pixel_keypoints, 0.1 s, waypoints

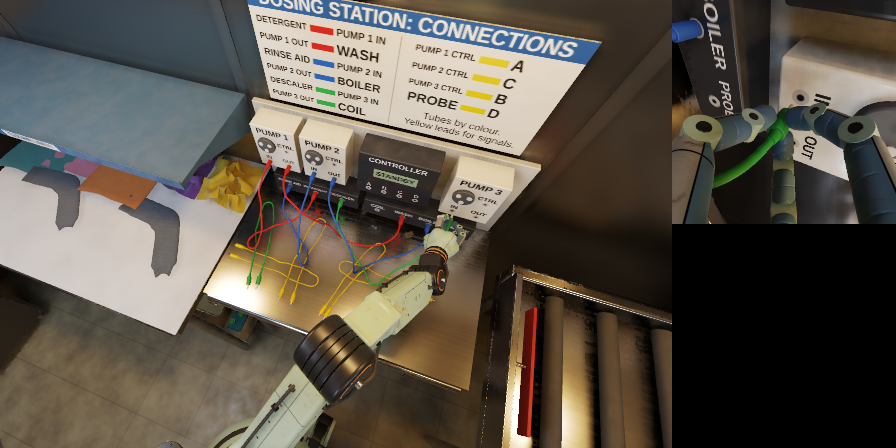R 336 -1 937, 47 -54 70, 47 -51 -72, 11, tips 0 -16 146, 10 4 144, -12 6 146. Base. Camera 1909, -2 -48 -88

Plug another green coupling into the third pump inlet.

R604533501610498497614493505t500507497i497498499m506495496 B500500500
